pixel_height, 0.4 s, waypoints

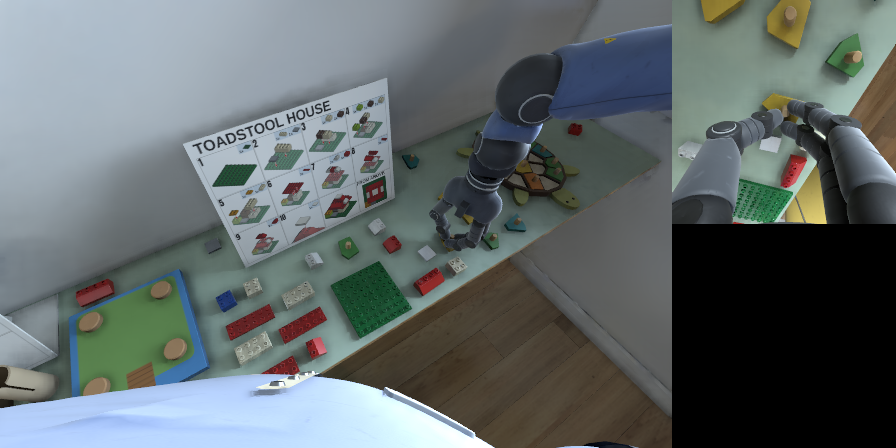R 267 581 375, 0 100 -1, 73 -1 -68, 0, tips 0 -13 176, 15 13 179, -15 6 176. Base. Camera 614, 0 82 58, 100 0 0

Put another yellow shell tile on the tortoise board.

R451234039t500507497i500492497m500500500 B500500500
